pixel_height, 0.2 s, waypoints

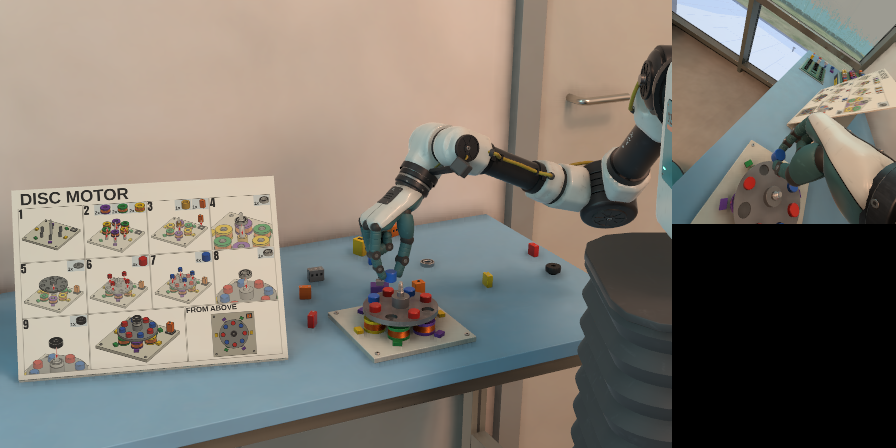R 83 653 1535, 3 98 -18, -88 -6 -47, 6, tips 15 32 124, 15 61 126, 7 45 63, -10 43 56, -22 42 51. Base. Camera 781, 0 35 94, 100 1 0

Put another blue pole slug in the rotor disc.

R389272123500500500494t501513496i502487496m500500500r500500500l501499501 B500500500
